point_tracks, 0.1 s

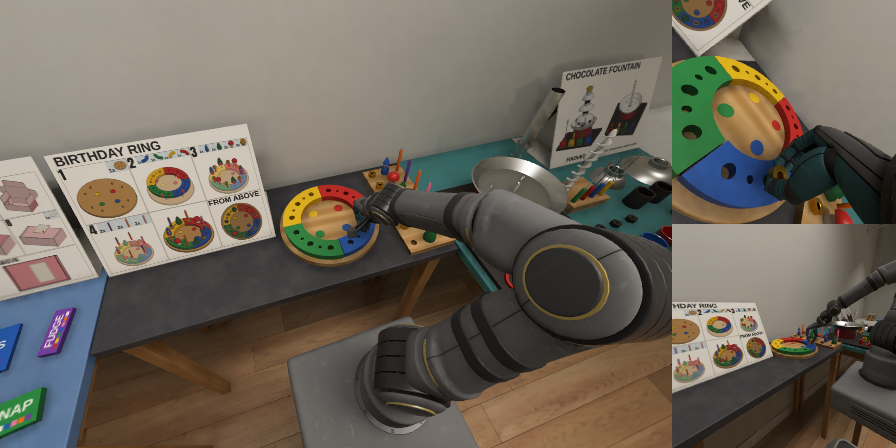R 70 1 713, 7 60 80, -31 -75 58, 16, tips 13 24 104, 17 51 105, 3 53 105. Base. Camera 617, 0 -63 -78
0: (362.3, 191.9, 0.616)
1: (364.1, 228.5, 0.702)
2: (359.1, 218.3, 0.723)
3: (0.013, 0.024, 0.104)
4: (0.017, 0.051, 0.105)
5: (0.003, 0.053, 0.105)
base: (0.000, 0.000, 0.000)

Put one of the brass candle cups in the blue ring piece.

0: (362.0, 194.0, 0.621)
1: (362.9, 227.9, 0.711)
2: (359.9, 222.0, 0.723)
3: (0.014, 0.038, 0.100)
4: (0.017, 0.044, 0.103)
5: (0.004, 0.047, 0.102)
